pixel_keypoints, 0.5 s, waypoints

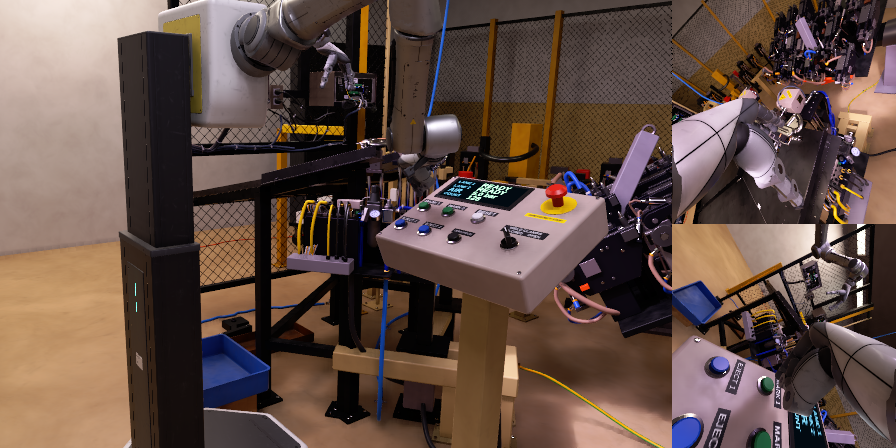R 199 -77 1325, 29 70 65, -50 -47 73, 0, tips 23 48 86, 19 51 134, 7 47 80, -11 43 71. L 6 -475 1928, -2 98 21, -79 11 -60, 104, tips 9 10 133, 25 -112 135, 6 -113 135, -11 -113 131. Camera 1234, 2 -98 -21

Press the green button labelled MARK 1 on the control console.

R574399503586460503581454503t500500501i500501500m500500502r500500500 L502239500
